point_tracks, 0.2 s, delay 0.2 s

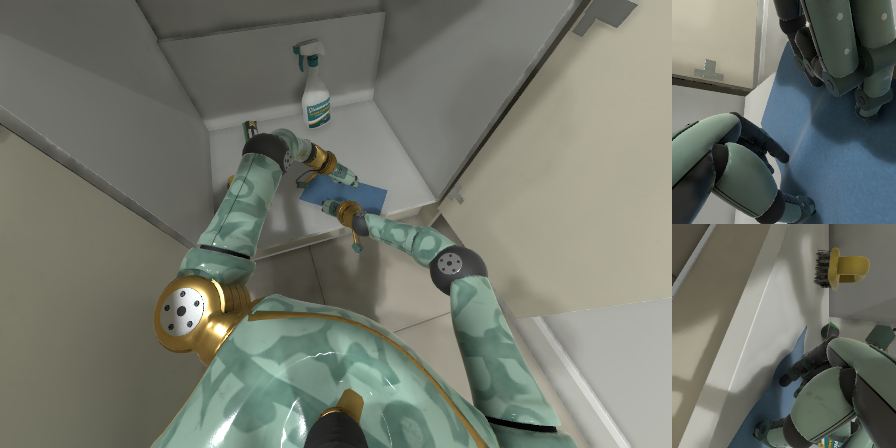R 6 -54 674, 22 -21 95, -94 -29 16, 25, tips 11 14 104, 12 66 105, 5 37 63. L 36 -128 710, 15 7 99, -94 -30 16, 25, tips 12 -13 105, 12 -65 106, 5 -37 62. Camera 577, 0 -48 -88
0: (326.8, 211.4, 0.560)
1: (344.2, 207.0, 0.670)
2: (330.1, 202.8, 0.677)
3: (0.011, 0.014, 0.104)
4: (0.012, 0.066, 0.105)
5: (0.005, 0.037, 0.063)
10: (341.9, 171.8, 0.592)
11: (339.7, 180.9, 0.714)
12: (353.2, 184.7, 0.707)
13: (0.012, -0.013, 0.105)
14: (0.012, -0.065, 0.106)
15: (0.005, -0.037, 0.062)

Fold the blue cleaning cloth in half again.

0: (326.6, 211.7, 0.561)
1: (341.0, 206.4, 0.673)
2: (333.1, 204.1, 0.677)
3: (0.012, 0.019, 0.104)
4: (0.013, 0.059, 0.105)
10: (341.9, 172.2, 0.593)
11: (342.7, 182.2, 0.714)
12: (349.9, 184.2, 0.710)
13: (0.013, -0.019, 0.105)
14: (0.013, -0.057, 0.106)
15: (0.005, -0.036, 0.062)
